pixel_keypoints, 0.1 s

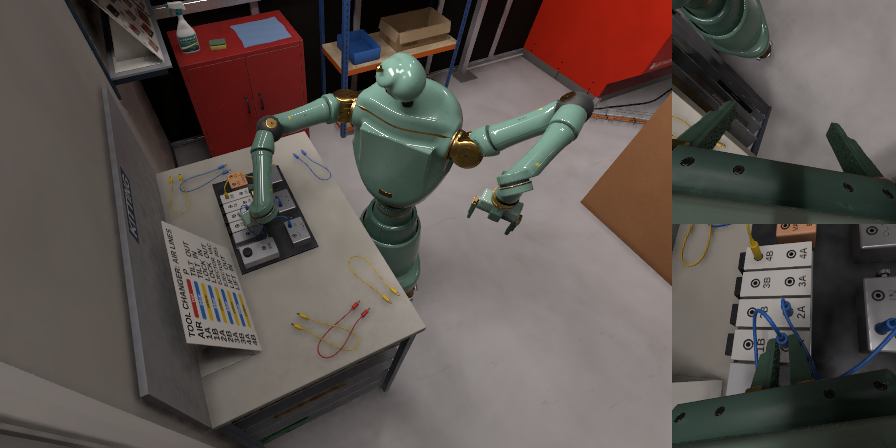R -317 -32 1371, -40 7 92, 79 -48 38, 12. L 474 -6 1131, 4 49 87, 86 43 -28, 110. Base. Camera 2020, 0 -60 -80

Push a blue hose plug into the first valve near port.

R422482502413488503417485500 L664465500 B500500500
